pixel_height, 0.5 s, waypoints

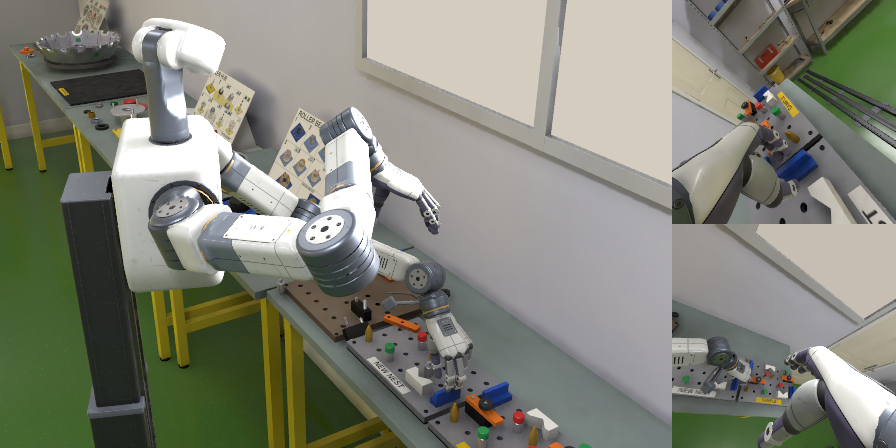R 115 672 1344, 0 100 0, 99 0 16, 96, tips 15 -12 123, 21 106 124, 4 106 125, -13 107 122, -28 104 102. L 227 1070 1402, 4 100 -2, -43 4 90, 34, tips 15 -22 125, 24 -71 126, 6 -71 126, -10 -40 64, -21 -39 58. Base. Camera 1126, 0 44 90, 100 1 0

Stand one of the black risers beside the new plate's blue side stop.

R399224454500500500500 L406330081500572502505t500503500i500497500m500497500r500500502l500500501 B500500500
